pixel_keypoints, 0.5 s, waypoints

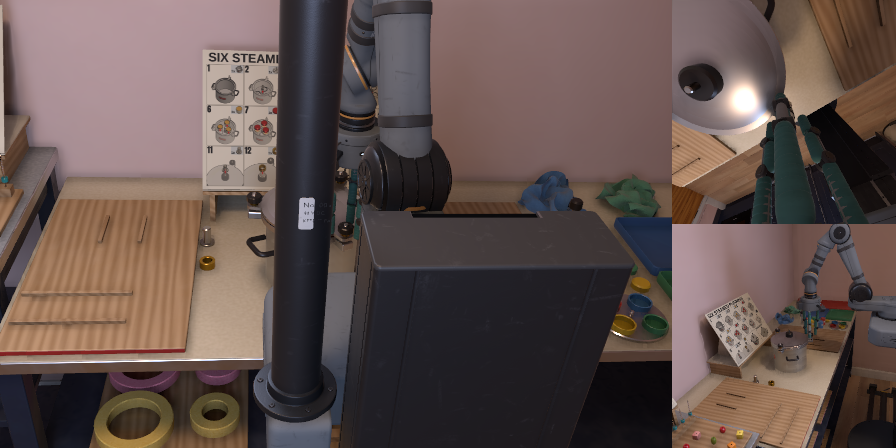R 19 1 1265, -6 84 54, 96 -9 25, 43. Base. Camera 864, 7 -84 -54

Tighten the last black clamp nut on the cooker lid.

R514411500504499504514498496 B500501500
